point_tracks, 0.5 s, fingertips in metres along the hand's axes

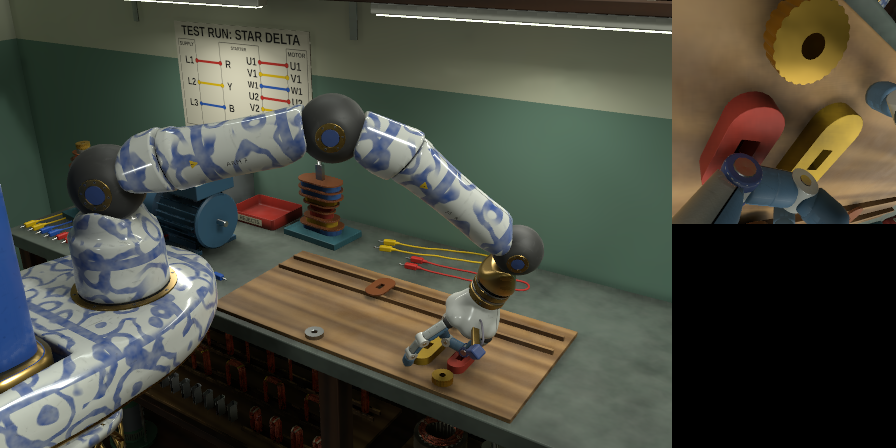R 179 220 1198, -35 73 59, -74 -60 31, 92, tips 0 27 98, 59 34 147, -58 34 146. Base. Camera 693, -3 -92 -39
0: (475.3, 307.7, 1.126)
1: (468.7, 377.2, 1.180)
2: (416.2, 332.9, 1.215)
3 thumb: (0.000, 0.027, 0.098)
4 index: (0.059, 0.034, 0.147)
5 middle: (-0.058, 0.034, 0.146)
base: (0.000, 0.000, 0.000)

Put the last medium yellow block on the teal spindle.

0: (475.1, 308.9, 1.127)
1: (464.7, 374.9, 1.184)
2: (420.0, 337.3, 1.213)
3 thumb: (0.000, 0.027, 0.099)
4 index: (0.044, 0.025, 0.148)
5 middle: (-0.042, 0.025, 0.147)
